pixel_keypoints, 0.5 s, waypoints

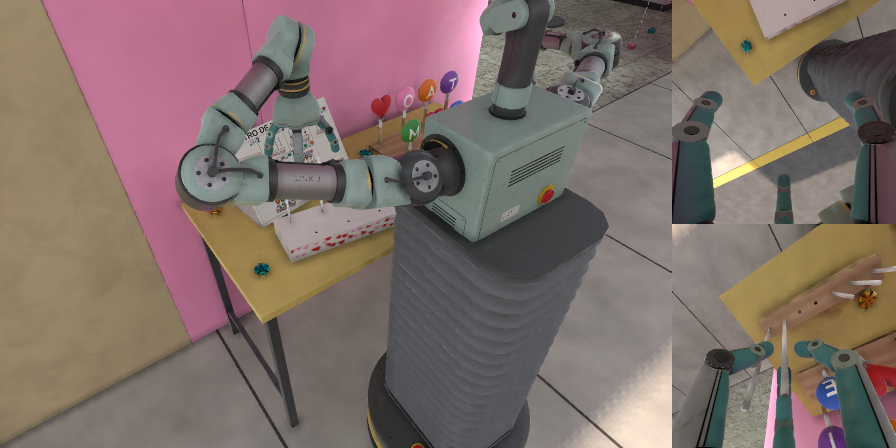R 630 -422 1602, 4 75 66, -90 -26 35, 28, tips 0 -22 146, 19 11 146, -19 11 147. L -72 -135 939, 4 75 66, 84 -38 38, 142, tips 0 82 147, 71 -41 147, -71 -41 147. Base. Camera 988, -4 -75 -66

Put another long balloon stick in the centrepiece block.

R683273500680322501670320498t500509500i494497500m508495500 L459324499497384499430423499 B500500499
